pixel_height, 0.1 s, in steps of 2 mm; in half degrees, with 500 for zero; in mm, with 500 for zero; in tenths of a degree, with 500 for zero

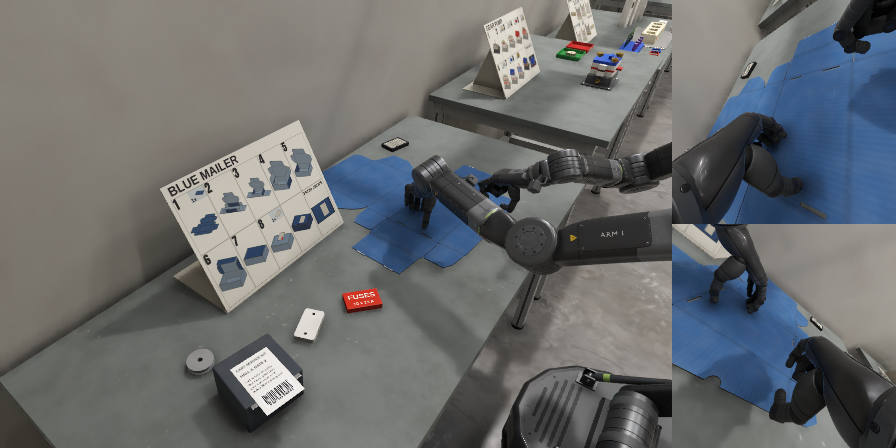R 442 730 1076, -15 98 14, -72 -21 67, 22, tips 16 21 107, 17 72 108, 6 44 74, -10 40 66, -22 39 60. L 245 752 1050, 0 100 1, -4 1 -100, 66, tips 15 -7 124, 21 -87 125, 4 -87 125, -12 -88 122, -27 -88 110. Base. Camera 1550, 0 60 80, 100 -1 0

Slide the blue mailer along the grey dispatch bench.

R491201410499500499501t500500500i500500500m500500500r500500500l500500500 L422217397497499499502t498502500i500500499m500500501r500501500l500498500 B500500500
